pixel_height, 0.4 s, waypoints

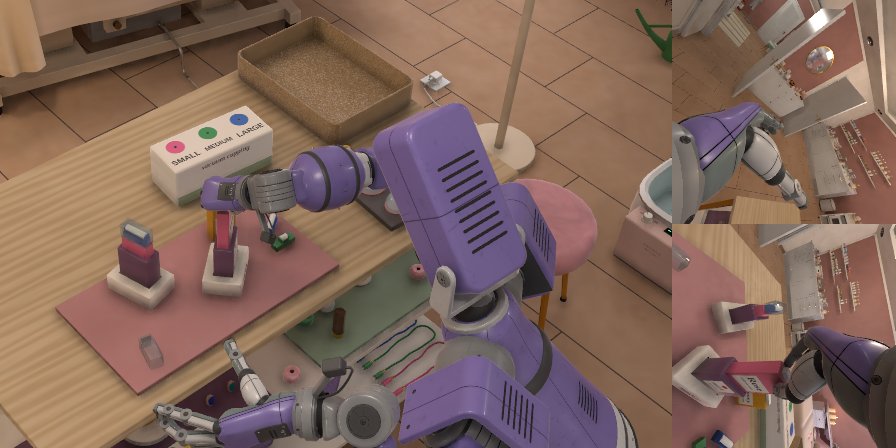R -125 1481 1539, 3 78 62, -99 -3 10, 9, tips 15 30 124, 17 63 125, 6 45 63, -10 43 56. L -104 1110 838, -70 7 71, 67 -26 69, 96, tips 15 12 123, 21 -106 124, 4 -106 125, -13 -107 122. Base. Camera 1697, 4 70 71, 100 -6 0

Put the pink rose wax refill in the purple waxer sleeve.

R224227158500500500491t502520494i502479492m500500500r500500501 L197379587 B500500500
